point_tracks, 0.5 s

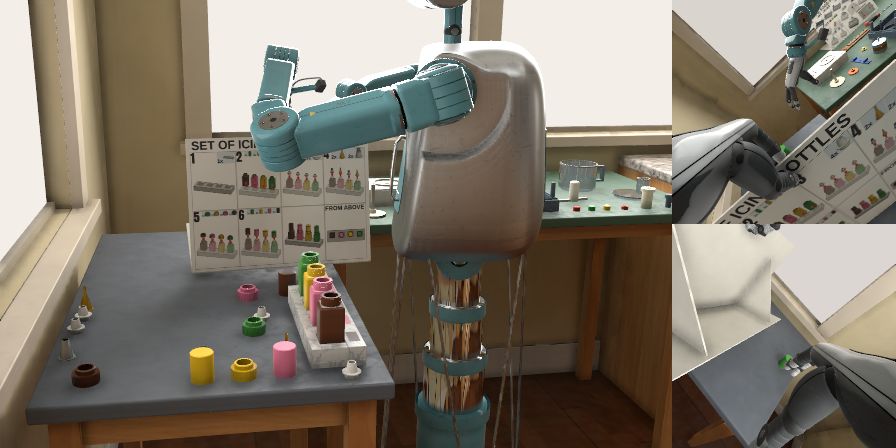R -55 -149 2076, -1 96 27, -95 8 -32, 96, tips 15 -12 123, 21 106 124, 4 106 125. L -126 -178 1777, 0 96 26, 25 26 -93, 0, tips 15 -36 124, 20 -48 125, 4 -49 123. Base. Camera 588, 1 -96 -26
0: (314.6, 122.2, 2.044)
1: (335.1, 165.8, 2.094)
2: (293.7, 168.3, 2.057)
3: (0.015, -0.012, 0.123)
4: (0.021, 0.106, 0.124)
5: (0.004, 0.106, 0.125)
10: (279.1, 92.0, 1.745)
11: (280.7, 145.7, 1.767)
12: (279.1, 144.3, 1.786)
13: (0.015, -0.036, 0.124)
14: (0.020, -0.048, 0.125)
15: (0.004, -0.049, 0.123)
base: (0.000, 0.000, 0.000)

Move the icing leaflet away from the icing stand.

0: (314.6, 122.3, 2.044)
1: (335.1, 165.9, 2.094)
2: (293.7, 168.4, 2.057)
10: (277.6, 98.9, 1.774)
11: (278.8, 151.6, 1.797)
12: (277.3, 150.0, 1.816)
13: (0.017, -0.060, 0.114)
14: (0.020, -0.034, 0.118)
15: (0.005, -0.040, 0.117)
